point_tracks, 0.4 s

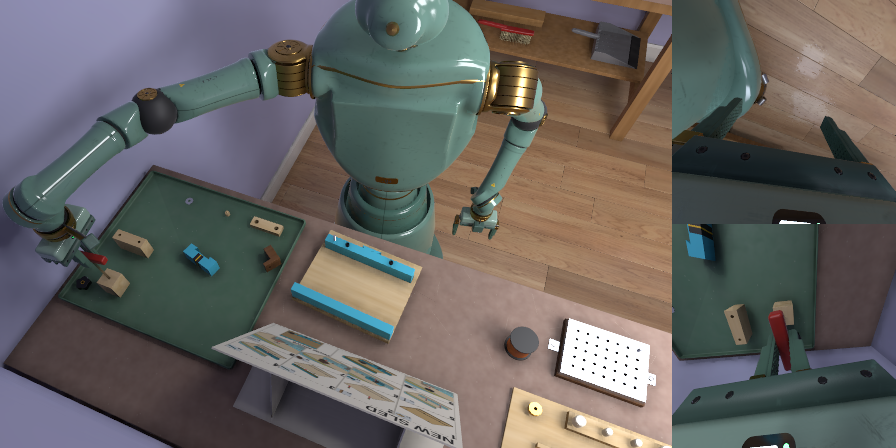R -520 71 1033, 3 53 85, -25 83 -50, 15. L 467 31 1682, 3 53 85, 99 13 -12, 110. Base. Camera 1871, -3 -53 -85
0: (58.9, 227.2, 0.931)
1: (91.9, 249.7, 1.042)
2: (83.5, 264.0, 1.024)
10: (478.9, 213.0, 1.580)
11: (490.7, 234.6, 1.674)
12: (452.1, 229.7, 1.689)
base: (0.000, 0.000, 0.000)

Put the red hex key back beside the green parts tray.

0: (61.6, 229.8, 0.939)
1: (92.3, 254.8, 1.047)
2: (87.6, 263.0, 1.036)
